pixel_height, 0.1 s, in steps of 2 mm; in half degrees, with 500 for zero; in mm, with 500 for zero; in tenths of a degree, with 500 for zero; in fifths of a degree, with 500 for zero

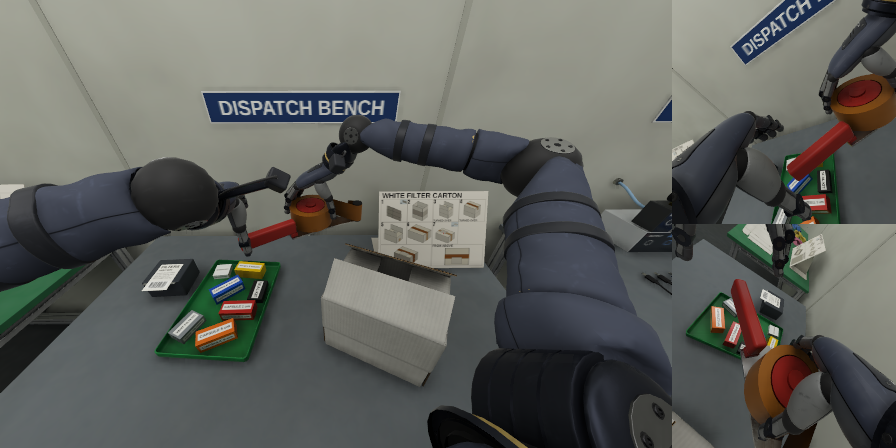R -62 313 487, 0 100 0, -97 0 22, 96, tips 15 -9 123, 21 112 120, 4 110 125, -13 106 121, -27 102 103. L -184 263 363, -1 95 31, 33 29 -90, 96, tips 15 13 123, 21 -105 124, 4 -106 125, -13 -107 121, -28 -104 102. Base. Head -32 36. Camera 1423, 0 58 81, 100 0 0

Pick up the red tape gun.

R306204572500501500494t495521502i500485505m501482502r501491502l501500500 L248217584502497499500t500500500i500501500m500499500r500500500l500500501 B500500500
